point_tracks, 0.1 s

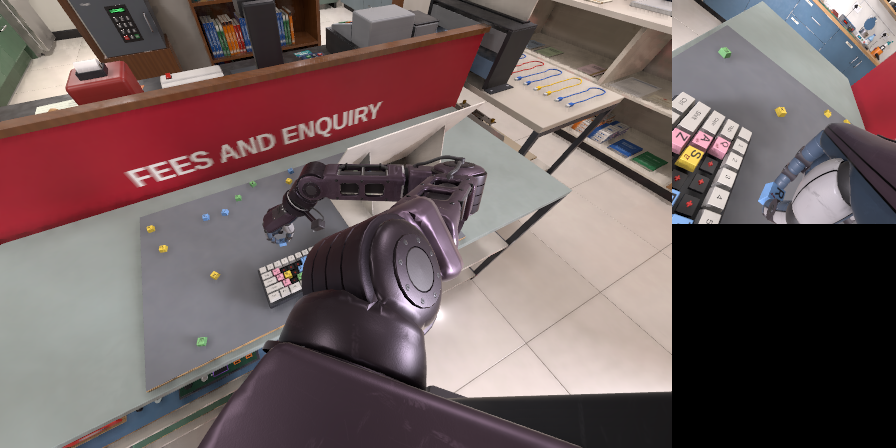R -136 41 627, 0 58 82, -98 16 -11, 4, tips 12 29 104, 13 53 105, 6 37 54, -8 35 49, -18 34 44. Base. Head -72 54. Camera 623, 0 -58 -81
0: (271.5, 209.6, 0.529)
1: (286.1, 238.3, 0.628)
2: (276.7, 239.8, 0.626)
3: (0.012, 0.029, 0.104)
4: (0.013, 0.053, 0.105)
5: (0.006, 0.037, 0.054)
6: (-0.008, 0.035, 0.049)
7: (-0.018, 0.034, 0.044)
base: (0.000, 0.000, 0.000)
head: (-1.264, 0.948)

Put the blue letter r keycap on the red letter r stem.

0: (283.9, 223.6, 0.515)
1: (295.8, 250.6, 0.614)
2: (288.1, 253.3, 0.610)
3: (0.013, 0.036, 0.102)
4: (0.014, 0.046, 0.103)
5: (0.005, 0.037, 0.054)
6: (-0.008, 0.034, 0.049)
7: (-0.018, 0.033, 0.045)
